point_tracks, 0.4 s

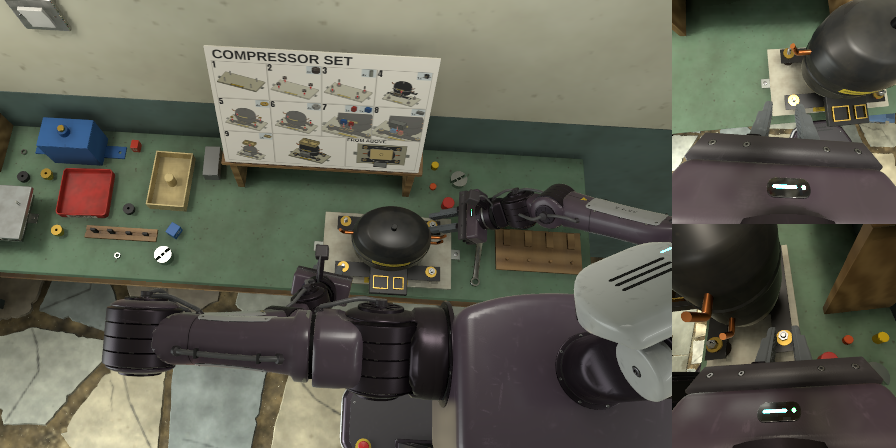R 228 -2 1352, -74 14 65, 10 -95 31, 21. L -15 96 1244, 13 -26 96, 97 21 -8, 32. Base. Camera 1339, 0 -32 -95
0: (481.8, 214.4, 1.274)
1: (433.9, 230.6, 1.346)
2: (434.8, 213.5, 1.359)
10: (319.1, 289.6, 1.130)
11: (340.1, 271.2, 1.242)
12: (316.0, 265.8, 1.246)
base: (0.000, 0.000, 0.000)

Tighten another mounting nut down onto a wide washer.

0: (479.9, 202.1, 1.283)
1: (436.4, 230.1, 1.346)
2: (431.7, 213.3, 1.359)
10: (319.1, 289.7, 1.130)
11: (340.1, 271.3, 1.242)
12: (316.0, 265.9, 1.246)
